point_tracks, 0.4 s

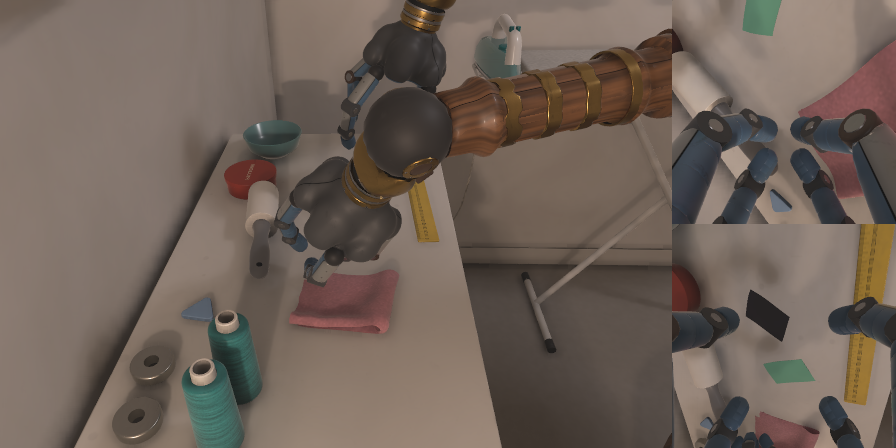R 70 -149 862, -28 77 57, 63 59 -50, 109, tips 0 -65 179, 64 0 179, 0 64 179, -65 0 179. L -26 33 722, -32 42 85, 92 33 19, 25, tips 0 22 179, 22 0 179, 0 -22 179, -22 0 179. Camera 504, -3 -82 -58
0: (403.0, 63.7, 0.793)
1: (352.1, 113.4, 0.894)
2: (404.8, 153.3, 0.830)
3: (0.000, -0.065, 0.179)
4: (0.064, 0.000, 0.179)
5: (0.000, 0.064, 0.179)
6: (-0.065, 0.000, 0.179)
10: (346.1, 208.9, 0.620)
11: (331.3, 252.2, 0.726)
12: (301.2, 241.9, 0.718)
13: (0.000, 0.022, 0.179)
14: (0.022, 0.000, 0.179)
15: (0.000, -0.022, 0.179)
16: (-0.022, 0.000, 0.179)

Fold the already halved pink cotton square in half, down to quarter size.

0: (399.8, 64.2, 0.794)
1: (349.1, 113.7, 0.895)
2: (401.7, 153.9, 0.830)
4: (0.065, 0.000, 0.179)
10: (335.7, 214.6, 0.638)
11: (322.5, 253.7, 0.746)
12: (292.8, 244.6, 0.736)
15: (0.000, -0.023, 0.179)
16: (-0.023, 0.000, 0.179)
